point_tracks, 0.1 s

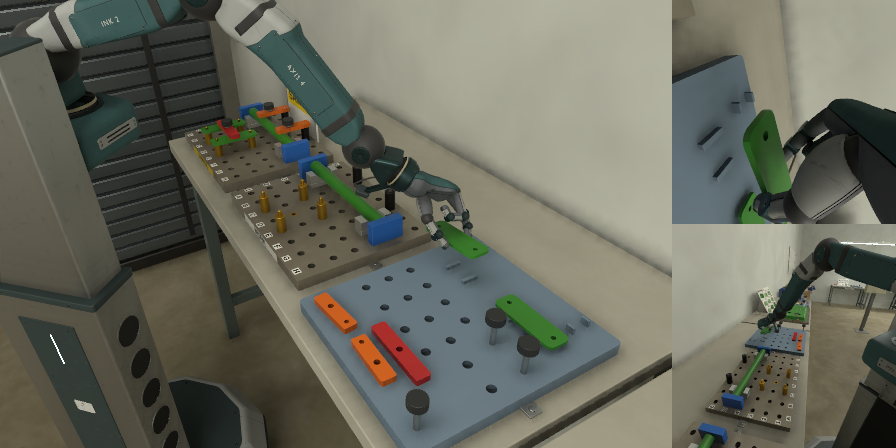R 219 23 981, 38 92 -8, 86 -32 40, 24, tips 15 20 124, 16 73 125, 6 44 65. Base. Camera 1529, -6 -84 -54
0: (429.0, 175.3, 0.991)
1: (445.5, 239.4, 0.973)
2: (463.9, 231.6, 0.990)
3: (0.015, 0.020, 0.124)
4: (0.016, 0.073, 0.125)
5: (0.006, 0.044, 0.065)
base: (0.000, 0.000, 0.000)

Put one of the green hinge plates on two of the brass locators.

0: (429.1, 175.1, 0.991)
1: (448.7, 237.9, 0.975)
2: (460.9, 232.7, 0.986)
3: (0.016, 0.038, 0.120)
4: (0.017, 0.056, 0.121)
5: (0.006, 0.044, 0.063)
